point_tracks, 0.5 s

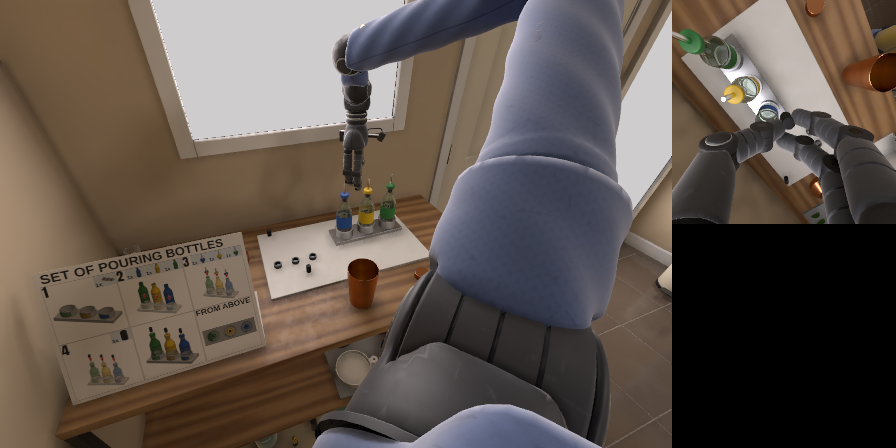R 62 -136 925, 2 86 51, -28 50 -82, 0, tips 0 -10 175, 15 18 179, -15 1 174. Base. Head -57 36. Camera 705, 0 -80 -59
0: (355.2, 141.5, 0.863)
1: (355.3, 178.5, 0.933)
2: (353.9, 180.9, 0.917)
3: (0.000, -0.010, 0.175)
4: (0.015, 0.018, 0.179)
5: (-0.015, 0.001, 0.174)
base: (0.000, 0.000, 0.000)
head: (-0.995, 0.630)

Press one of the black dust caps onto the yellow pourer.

0: (369.5, 127.4, 0.918)
1: (368.9, 164.2, 0.980)
2: (365.7, 165.6, 0.966)
3: (0.000, 0.007, 0.167)
4: (0.015, -0.005, 0.169)
5: (-0.015, -0.006, 0.170)
head: (-0.992, 0.629)
